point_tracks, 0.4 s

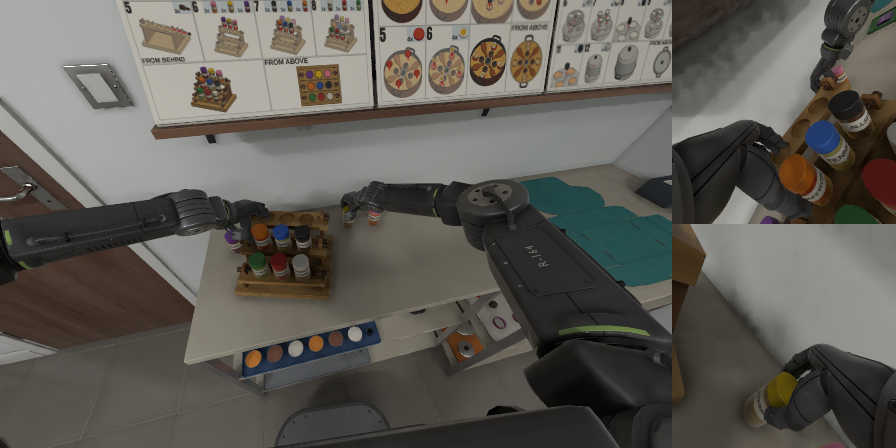R 44 -40 801, -7 58 81, -44 -75 50, 37, tips 13 15 105, 18 64 105, 3 65 106, -10 59 102, -23 61 92. L -208 9 599, 6 58 82, -34 78 -53, 66, tips 12 1 105, 18 -78 105, 4 -78 105, -11 -78 102, -23 -75 92. Base. Camera 620, 0 -68 -73
0: (351.6, 188.3, 0.704)
1: (351.1, 217.8, 0.787)
2: (343.6, 206.3, 0.815)
3: (0.013, 0.015, 0.105)
4: (0.018, 0.064, 0.105)
5: (0.003, 0.065, 0.106)
6: (-0.010, 0.059, 0.102)
7: (-0.023, 0.061, 0.092)
10: (239.1, 196.1, 0.501)
11: (248.6, 239.5, 0.576)
12: (265.4, 214.1, 0.621)
13: (0.012, 0.001, 0.105)
14: (0.018, -0.078, 0.105)
15: (0.004, -0.078, 0.105)
16: (-0.011, -0.078, 0.102)
17: (-0.023, -0.075, 0.092)
base: (0.000, 0.000, 0.000)

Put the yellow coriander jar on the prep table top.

0: (351.9, 181.5, 0.688)
1: (351.8, 213.0, 0.770)
2: (343.3, 200.2, 0.801)
3: (0.012, 0.012, 0.105)
4: (0.018, 0.068, 0.105)
5: (0.003, 0.069, 0.106)
6: (-0.010, 0.062, 0.102)
7: (-0.023, 0.064, 0.092)
10: (242.0, 203.2, 0.516)
11: (254.4, 239.1, 0.600)
12: (264.0, 224.2, 0.627)
13: (0.012, -0.017, 0.105)
14: (0.018, -0.059, 0.105)
15: (0.004, -0.059, 0.105)
16: (-0.011, -0.061, 0.102)
17: (-0.023, -0.062, 0.092)
